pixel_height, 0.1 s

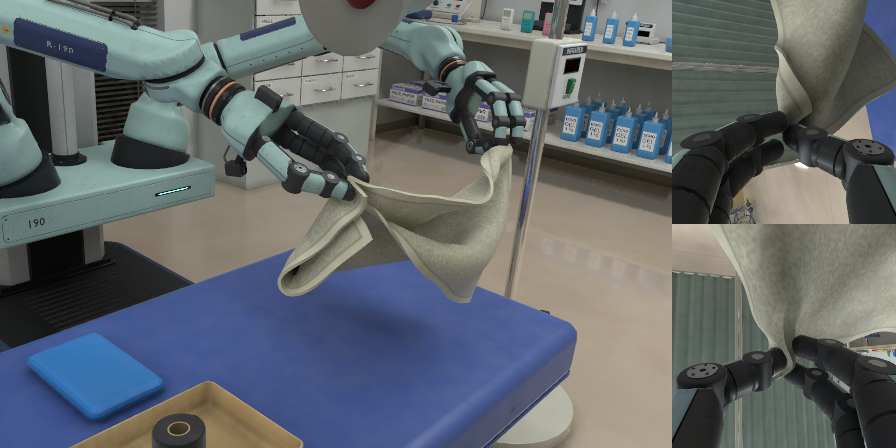R 28 262 813, 83 41 -37, 44 -10 89, 0, tips 0 -8 174, 15 16 176, -15 10 179. L 292 261 1108, 33 40 -86, -26 91 33, 0, tips 0 10 174, 15 -5 174, -15 -11 177. Camera 569, 2 36 93, 100 -7 0

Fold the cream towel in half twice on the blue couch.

R323200277506501509500t500520489i500485494m500477488 L482152278512496509500t500479489i500511495m500519492
